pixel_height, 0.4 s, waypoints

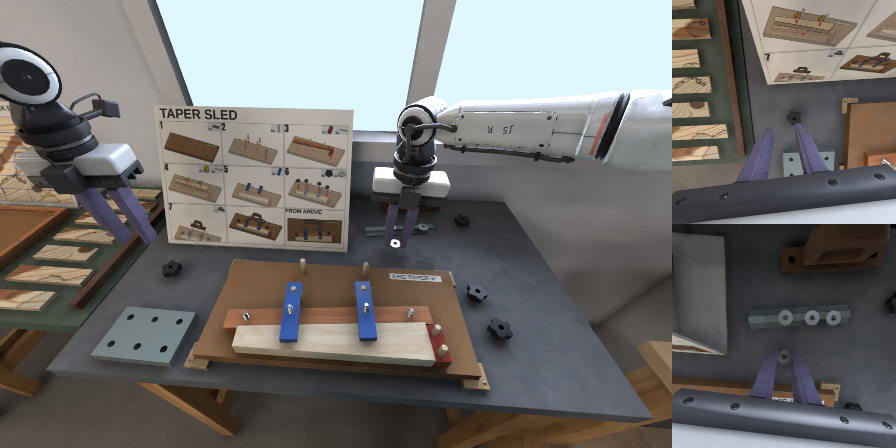R 132 404 390, 0 100 0, 99 0 -14, 21. L -365 327 329, 0 100 0, 100 0 2, 35. Base. Camera 440, 0 67 74, 100 0 0

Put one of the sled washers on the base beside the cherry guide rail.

R387234068500499500479 L135234113500500500500 B500500500
